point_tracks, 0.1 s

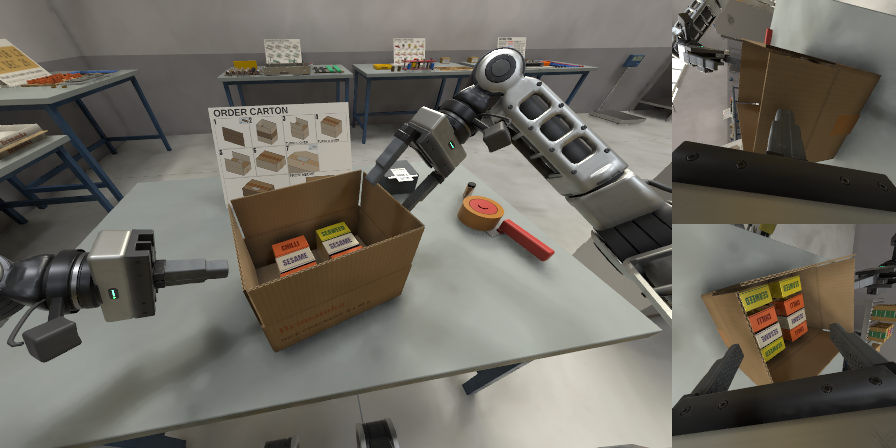R 99 -56 386, -61 74 29, -67 -29 -68, 110. L -170 66 326, 84 2 54, -34 79 50, 0. Base. Head -8 42. Camera 452, 0 -74 -67
0: (445.4, 131.3, 0.351)
1: (409.4, 204.0, 0.430)
2: (371.7, 173.9, 0.341)
10: (101.8, 277.6, 0.260)
11: (217.3, 272.9, 0.331)
12: (218.4, 263.4, 0.321)
base: (0.000, 0.000, 0.000)
head: (-0.140, 0.733)

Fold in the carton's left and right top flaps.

0: (429.7, 135.8, 0.343)
1: (396.4, 209.2, 0.421)
2: (353.8, 180.3, 0.333)
10: (126.7, 269.4, 0.267)
11: (234.2, 268.0, 0.339)
12: (236.1, 258.6, 0.329)
